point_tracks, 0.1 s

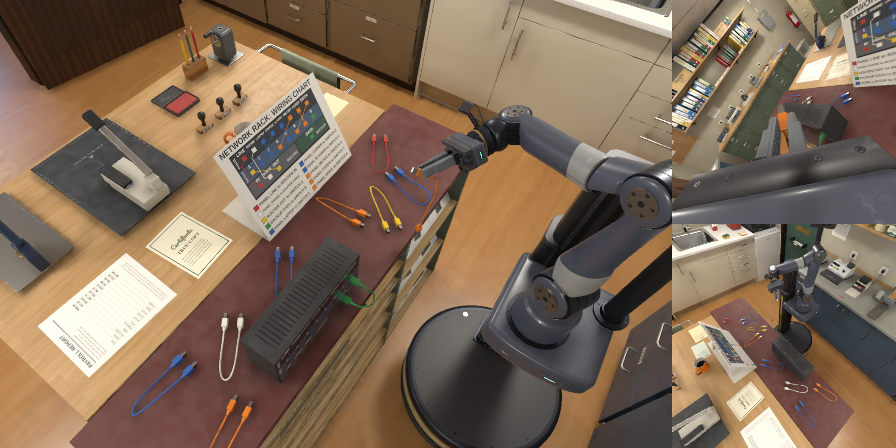R 196 -118 1010, -89 45 -3, -23 -40 89, 13. Base. Camera 2005, 0 -58 -82
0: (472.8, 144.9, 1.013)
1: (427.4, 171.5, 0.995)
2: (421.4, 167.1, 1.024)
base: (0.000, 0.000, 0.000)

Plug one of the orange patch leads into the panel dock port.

0: (470.5, 160.2, 1.015)
1: (425.2, 183.9, 0.990)
2: (421.0, 181.8, 1.008)
